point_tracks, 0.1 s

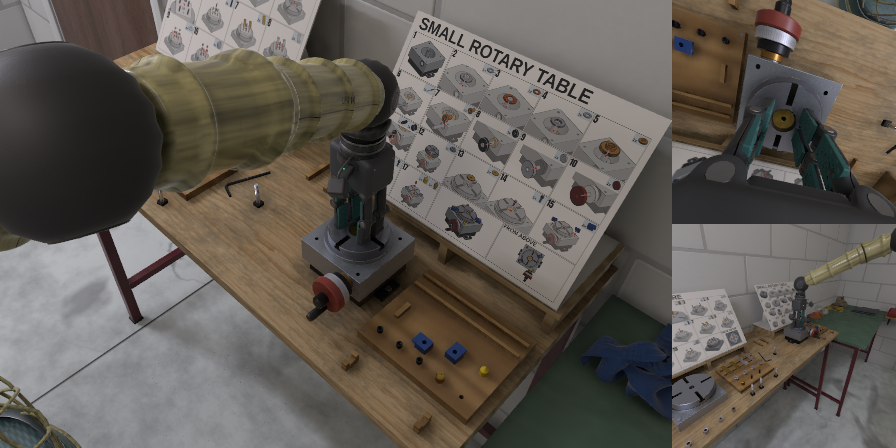R 36 -5 947, -1 70 72, -70 -51 49, 35. Base. Camera 1650, 0 -70 -71
0: (360.8, 159.5, 0.862)
1: (371.0, 228.7, 0.934)
2: (345.3, 210.6, 0.961)
base: (0.000, 0.000, 0.000)

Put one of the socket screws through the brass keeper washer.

0: (361.1, 158.9, 0.861)
1: (373.1, 229.3, 0.931)
2: (343.8, 209.1, 0.962)
